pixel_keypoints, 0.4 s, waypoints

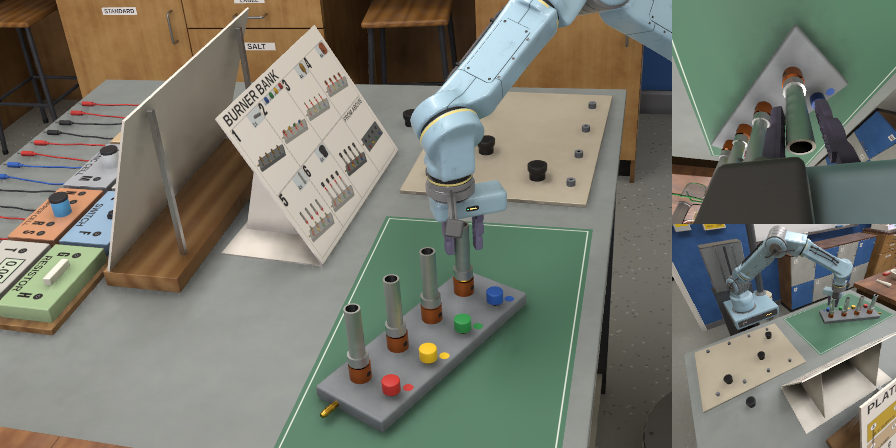R 173 31 1360, 11 85 52, 98 -18 8, 31. Base. Camera 860, -11 -85 -52

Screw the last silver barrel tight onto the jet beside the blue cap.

R615426495605543489631523503 B500500500
